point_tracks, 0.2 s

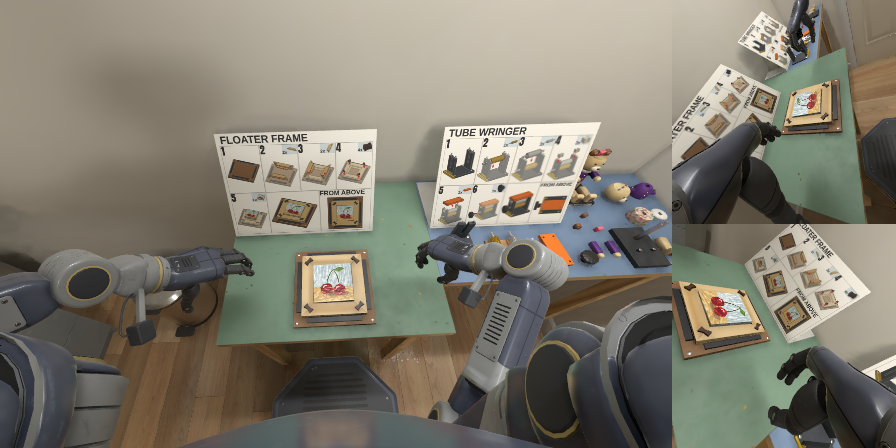R 230 111 637, 0 55 84, -61 -66 43, 38, tips 15 20 124, 24 73 125, 7 73 125, -10 40 66, -21 39 59. L -240 136 557, 0 55 83, -79 51 -34, 96, tips 15 20 119, 21 -113 120, 4 -115 121, -12 -115 117, -27 -110 98. Base. Camera 711, 0 -55 -84
0: (449.2, 245.4, 0.536)
1: (440.8, 278.6, 0.624)
2: (422.1, 260.8, 0.649)
3: (0.015, 0.020, 0.124)
4: (0.024, 0.073, 0.125)
5: (0.007, 0.073, 0.125)
6: (-0.010, 0.040, 0.066)
7: (-0.021, 0.039, 0.059)
10: (194.8, 263.8, 0.457)
11: (193.1, 305.2, 0.537)
12: (245.1, 272.1, 0.576)
13: (0.015, 0.020, 0.119)
14: (0.021, -0.113, 0.120)
15: (0.004, -0.115, 0.121)
16: (-0.012, -0.115, 0.117)
17: (-0.027, -0.110, 0.098)
base: (0.000, 0.000, 0.000)

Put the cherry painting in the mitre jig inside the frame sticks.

done
